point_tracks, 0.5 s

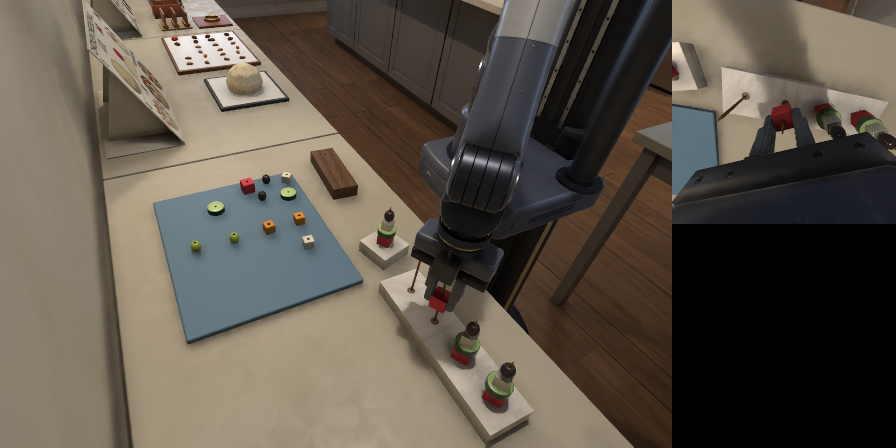R 163 113 638, -4 75 67, 81 42 -41, 26. Base. Camera 590, 5 -75 -66
0: (459.2, 240.2, 0.558)
1: (426.9, 288.7, 0.647)
2: (453.9, 303.2, 0.628)
base: (0.000, 0.000, 0.000)

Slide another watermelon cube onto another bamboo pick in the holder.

0: (456.7, 247.3, 0.567)
1: (425.9, 294.7, 0.655)
2: (450.9, 308.2, 0.638)
